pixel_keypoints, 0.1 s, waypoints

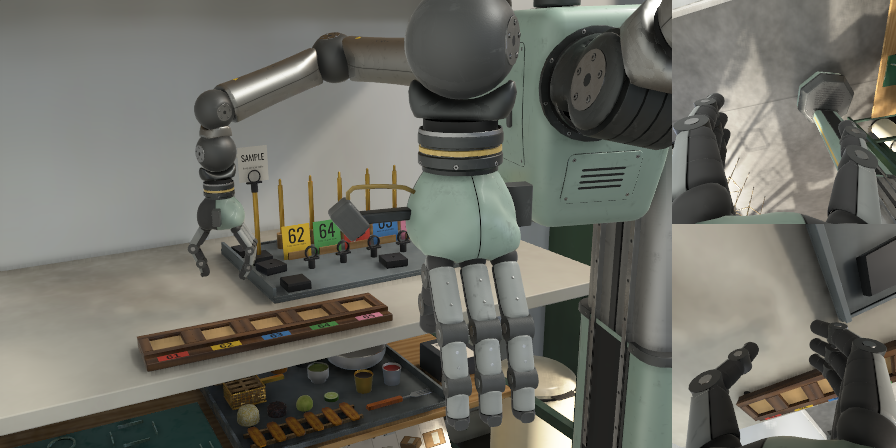R -220 87 1383, 3 96 27, 100 -3 0, 60, tips 0 -40 145, 23 38 146, 0 38 147, -23 38 147. L 94 100 540, 3 96 27, -14 -26 95, 126, tips 0 76 145, 23 -74 147, 0 -74 147, -23 -74 147. Base. Camera 527, -3 -96 -27

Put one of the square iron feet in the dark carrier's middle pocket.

R404470514387558510430553517t500501500i500500500m500500500r500500500 L621467500593636500652762500 B500500500
